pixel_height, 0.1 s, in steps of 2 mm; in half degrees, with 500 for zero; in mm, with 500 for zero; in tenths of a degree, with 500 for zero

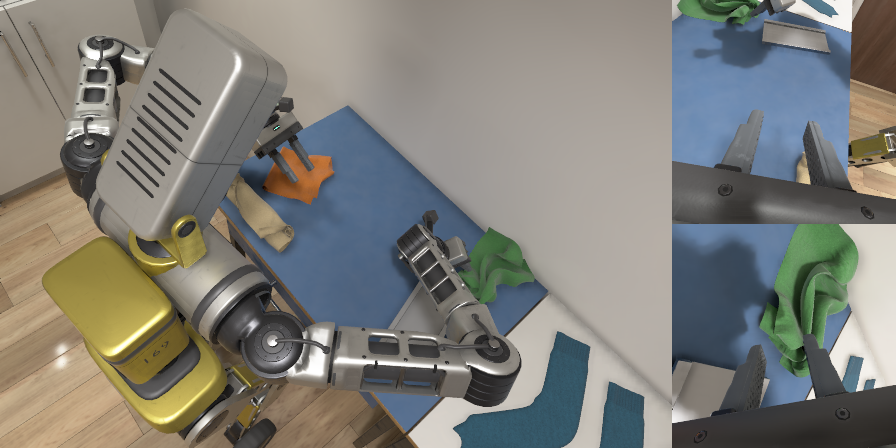R 378 915 456, 66 74 12, 73 -67 13, 36. L 12 822 635, 63 53 -57, -68 0 -74, 39. Base. Camera 1789, 9 85 52, 99 -11 0

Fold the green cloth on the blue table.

R461271430500500500499 B500500500
